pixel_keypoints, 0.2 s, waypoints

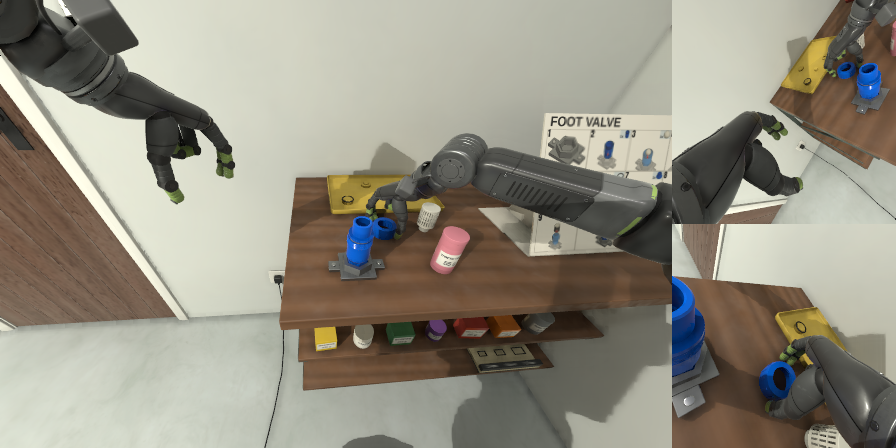R 118 2 542, -4 79 62, -60 -51 61, 66, tips 15 5 125, 24 87 125, 6 87 125, -10 41 62, -21 40 56. L -198 -65 330, -4 79 62, -38 56 -74, 70, tips 15 -5 125, 24 -89 126, 6 -90 125, -10 -40 66, -21 -39 59. Base. Head -8 22. Camera 1194, 4 -79 -62

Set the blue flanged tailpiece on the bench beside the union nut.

R557433500560513504536488496t500501500i500500500m500500500r500499504l500499503 L331292501337455495390415505t500500500i500500500m500500500r500500500l500501500
